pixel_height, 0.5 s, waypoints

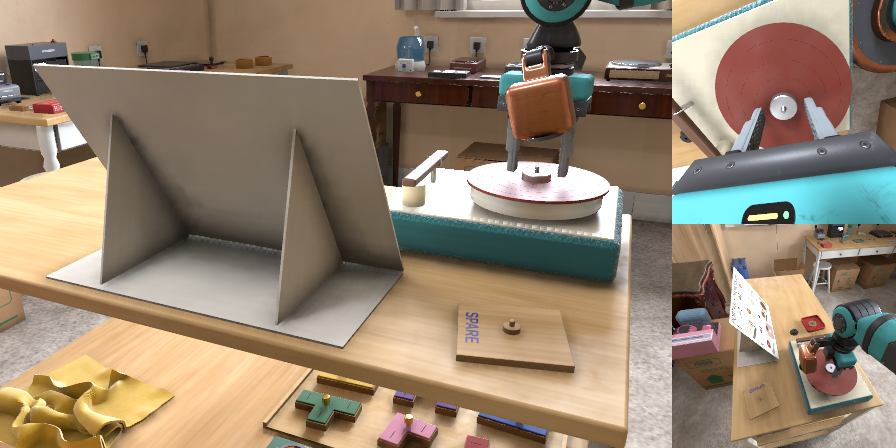R 272 225 804, 0 100 0, 88 0 -47, 56. Camera 341, -1 36 93, 100 2 0

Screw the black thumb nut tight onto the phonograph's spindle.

R481136151500531500500
